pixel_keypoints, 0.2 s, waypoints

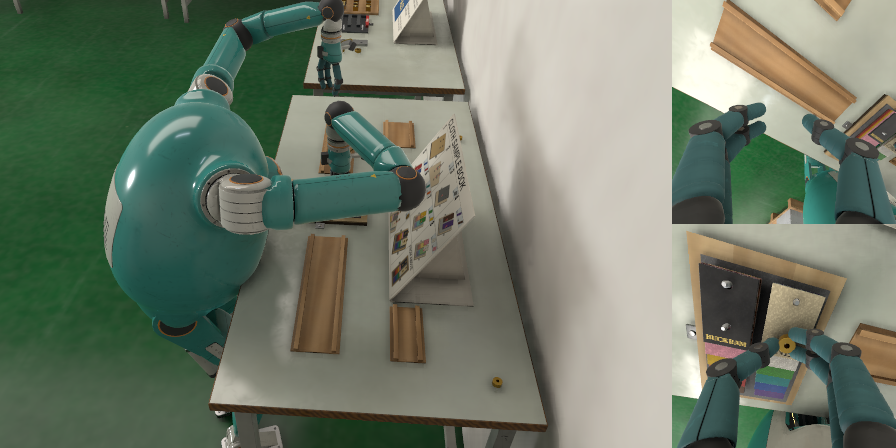R 5 -82 1508, -2 77 64, 23 62 -75, 9, tips 0 -13 145, 12 13 146, -12 13 146. L -16 -417 1705, -1 77 64, 44 57 -69, 40, tips 0 29 145, 12 -28 146, -12 -28 146. Base. Camera 1813, 1 -77 -64

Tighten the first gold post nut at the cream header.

R502397499502451497501457502t500509496i500492497m500495498 L494238500497300502491290498t500500500i500500500m500500500 B500500500
